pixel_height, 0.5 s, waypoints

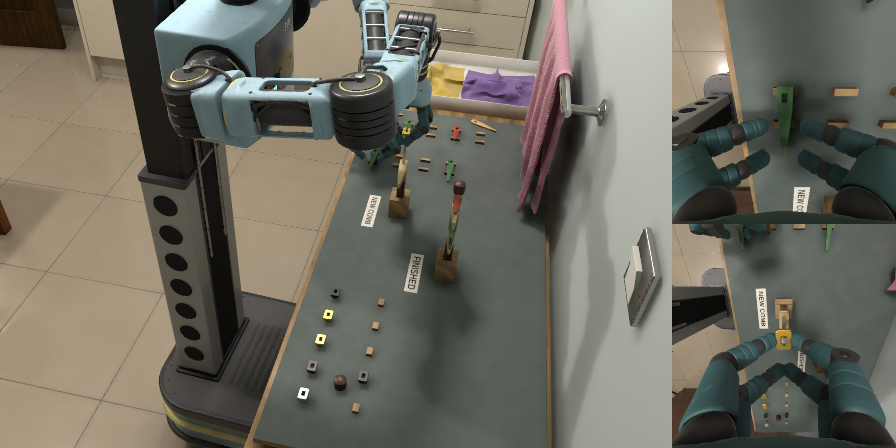R 150 747 1121, 0 100 0, 98 0 -22, 10, tips 19 -13 131, 19 13 131, -19 6 128, -19 -6 128. L 102 945 1319, 0 100 -1, 97 0 -23, 26, tips 19 21 109, 19 -21 109, -19 -21 109, -19 21 109. Base. Camera 976, 1 66 75, 100 -2 0

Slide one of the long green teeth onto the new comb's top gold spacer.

R404141214500500500490t500511495i500481491m500490495r500510495 L371161021501500499501t500500500i500500500m500500500r500500500 B500500500
